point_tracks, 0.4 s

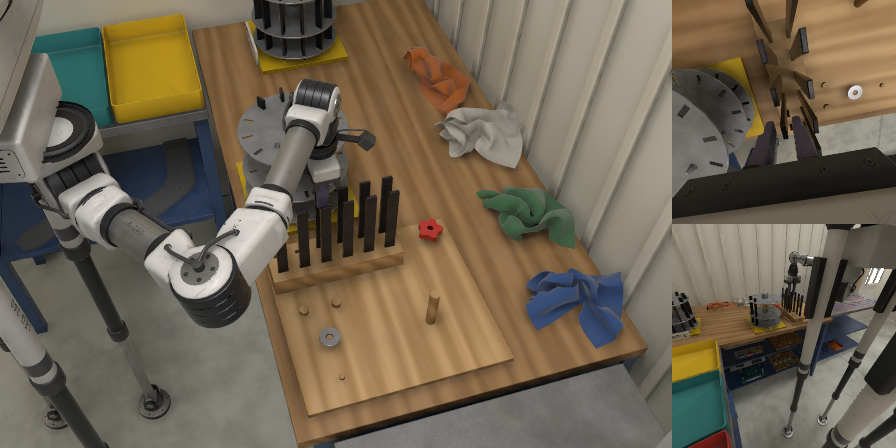R -30 -54 1294, 0 64 77, 29 73 -61, 23. Base. Camera 1987, 0 -64 -77
0: (317.4, 146.9, 1.202)
1: (315.7, 185.7, 1.307)
2: (322.1, 202.3, 1.280)
base: (0.000, 0.000, 0.000)

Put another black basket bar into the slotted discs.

0: (317.2, 146.9, 1.202)
1: (317.1, 190.0, 1.300)
2: (320.1, 197.9, 1.287)
